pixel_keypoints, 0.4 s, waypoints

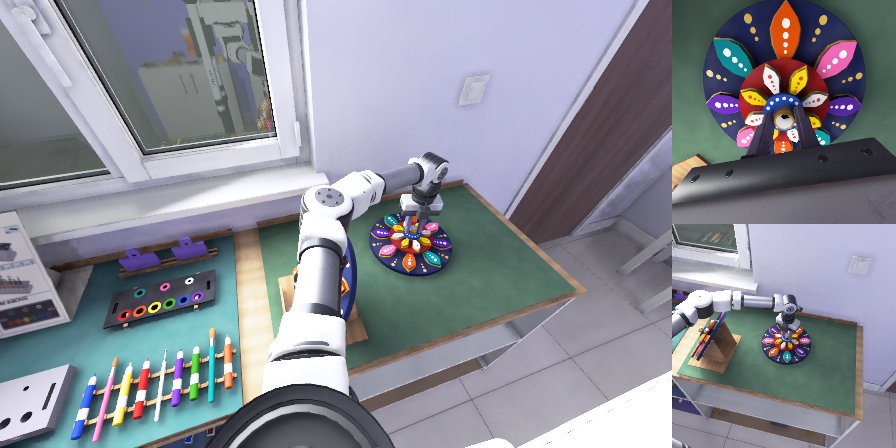R 248 12 840, 0 71 71, 100 -1 1, 29. Base. Camera 1438, 0 -71 -71

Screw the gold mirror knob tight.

R585461499570500510582509488
